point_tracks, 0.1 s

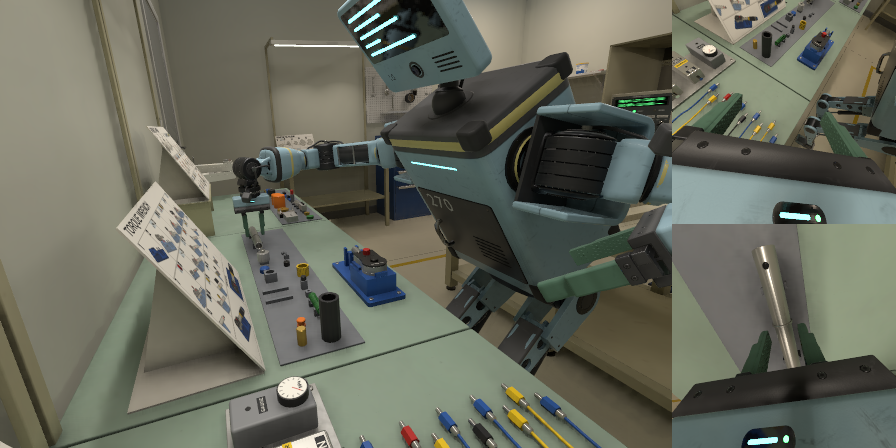R -267 26 1125, 5 96 29, -94 14 -31, 38. L 263 52 382, -54 41 74, 72 -23 65, 110. Base. Camera 368, -6 -96 -28
0: (249.5, 195.1, 1.091)
1: (262.8, 229.5, 1.134)
2: (244.9, 232.1, 1.116)
10: (714.8, 225.4, 0.294)
11: (583.8, 252.4, 0.425)
12: (551.9, 290.1, 0.340)
base: (0.000, 0.000, 0.000)

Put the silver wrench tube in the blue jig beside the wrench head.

0: (249.7, 198.6, 1.094)
1: (263.0, 232.7, 1.138)
2: (245.2, 235.4, 1.120)
10: (715.2, 225.8, 0.294)
11: (584.1, 252.6, 0.425)
12: (552.2, 290.4, 0.340)
